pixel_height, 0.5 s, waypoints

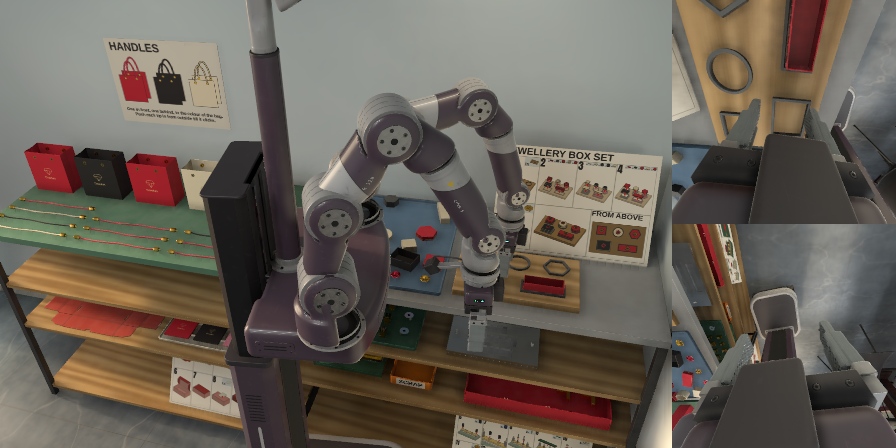R 220 871 893, 0 100 0, -15 0 -99, 94. L 384 1046 1296, 1 100 -1, -38 0 -93, 63. Base. Camera 1122, -3 57 82, 100 6 0

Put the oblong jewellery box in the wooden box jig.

R473325251500500500500 L432249075500517501500 B500500500
